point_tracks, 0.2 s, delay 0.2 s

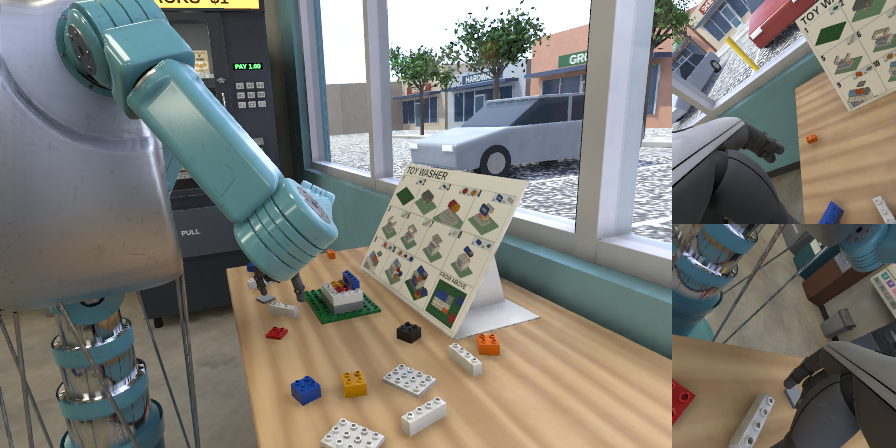R -114 143 871, 14 92 36, -88 -5 48, 54, tips 15 0 124, 15 93 125, 6 44 74. L -225 -89 1031, 7 97 24, -74 21 -65, 96, tips 15 12 123, 21 -106 124, 4 -106 125. Base. Camera 385, -7 -97 -24
0: (268.3, 239.6, 0.827)
1: (294.6, 294.2, 0.853)
2: (265.9, 289.6, 0.888)
3: (0.015, 0.000, 0.124)
4: (0.015, 0.093, 0.125)
5: (0.006, 0.044, 0.074)
10: (237.8, 137.3, 1.003)
11: (222.4, 190.6, 0.994)
12: (263.6, 183.4, 1.069)
13: (0.015, 0.012, 0.123)
14: (0.021, -0.106, 0.124)
15: (0.004, -0.106, 0.125)
base: (0.000, 0.000, 0.000)

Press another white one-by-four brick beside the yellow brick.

0: (269.1, 246.7, 0.828)
1: (295.5, 300.9, 0.855)
2: (266.7, 295.9, 0.890)
5: (0.006, 0.043, 0.074)
10: (237.8, 137.2, 1.003)
11: (222.4, 190.5, 0.994)
12: (263.6, 183.3, 1.069)
